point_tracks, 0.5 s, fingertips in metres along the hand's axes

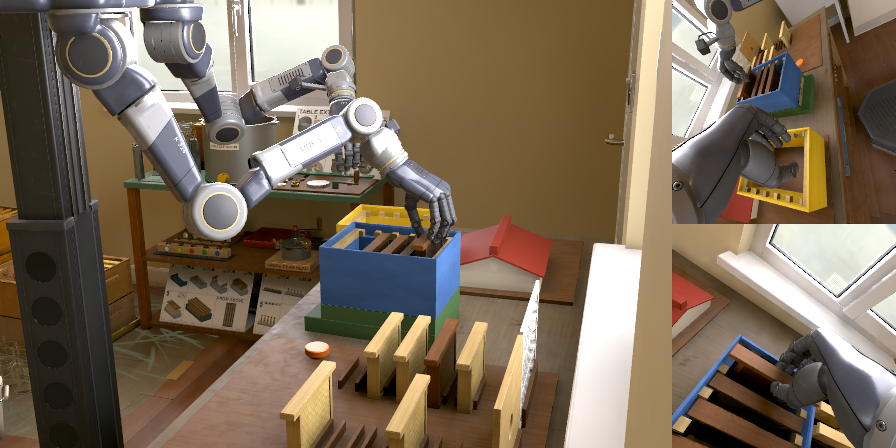R 169 14 1405, 8 93 35, 94 5 -35, 15, tips 15 30 125, 21 60 126, 4 61 126, -12 60 122, -27 57 110. L 11 -135 1738, 3 96 27, -14 -27 95, 29, tips 15 -25 124, 21 -69 126, 4 -69 126, -12 -69 121, -28 -71 109. Base. Camera 605, -2 -96 -28
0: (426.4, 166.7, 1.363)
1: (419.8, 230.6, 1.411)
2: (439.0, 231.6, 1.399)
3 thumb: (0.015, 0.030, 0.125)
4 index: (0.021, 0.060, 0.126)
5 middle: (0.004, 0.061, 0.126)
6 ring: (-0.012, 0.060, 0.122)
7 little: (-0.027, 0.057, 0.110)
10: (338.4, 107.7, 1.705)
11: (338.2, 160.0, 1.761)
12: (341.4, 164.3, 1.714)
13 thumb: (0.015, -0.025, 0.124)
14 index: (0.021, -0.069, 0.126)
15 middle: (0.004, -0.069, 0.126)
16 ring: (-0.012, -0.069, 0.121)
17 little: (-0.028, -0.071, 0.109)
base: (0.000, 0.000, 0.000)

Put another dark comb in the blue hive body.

0: (426.0, 171.4, 1.366)
1: (423.5, 235.2, 1.411)
2: (434.6, 235.8, 1.404)
3 thumb: (0.015, 0.046, 0.120)
4 index: (0.020, 0.050, 0.122)
5 middle: (0.004, 0.058, 0.125)
6 ring: (-0.012, 0.058, 0.121)
10: (338.3, 107.7, 1.705)
11: (338.2, 160.0, 1.761)
12: (341.3, 164.3, 1.714)
16 ring: (-0.012, -0.069, 0.122)
